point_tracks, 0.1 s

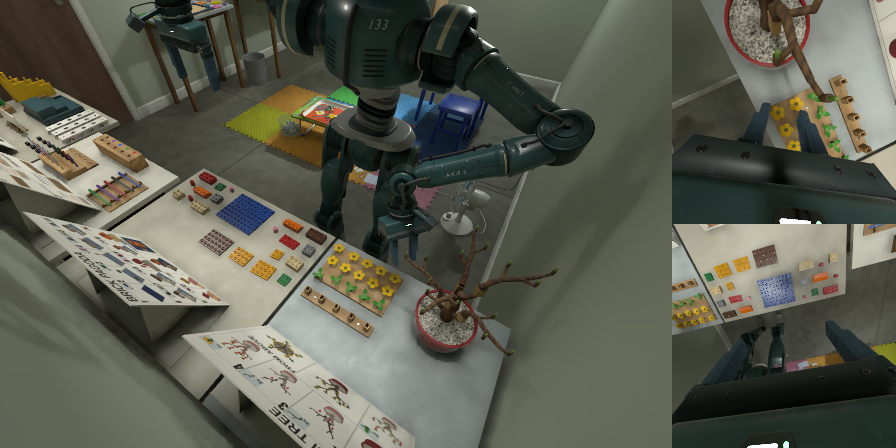R -334 -351 727, -1 65 76, -83 -42 36, 110. L 172 85 765, 12 88 47, -94 25 -22, 38. Base. Camera 779, 1 -65 -76
0: (177.6, 19.8, 0.636)
1: (215.5, 84.6, 0.704)
2: (179.6, 71.0, 0.751)
10: (402.0, 214.7, 0.709)
11: (392.5, 259.8, 0.759)
12: (413.0, 253.5, 0.772)
base: (0.000, 0.000, 0.000)

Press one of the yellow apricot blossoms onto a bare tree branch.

10: (394.2, 232.1, 0.746)
11: (382.6, 274.7, 0.791)
12: (404.1, 272.0, 0.796)
